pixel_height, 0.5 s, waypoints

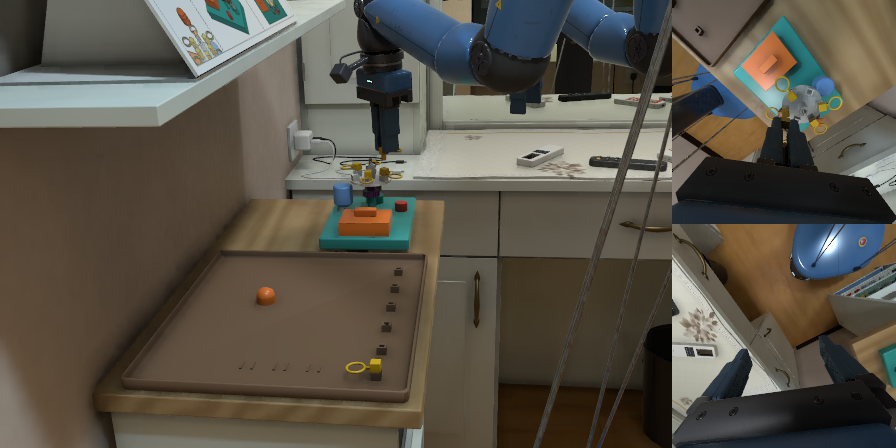R 352 324 1520, 0 100 0, -48 0 -88, 94. L 69 333 1285, 3 100 1, -48 1 88, 11. Base. Camera 481, -2 34 94, 100 5 0

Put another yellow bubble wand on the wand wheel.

R525101157 L387149128501515500489 B500500500
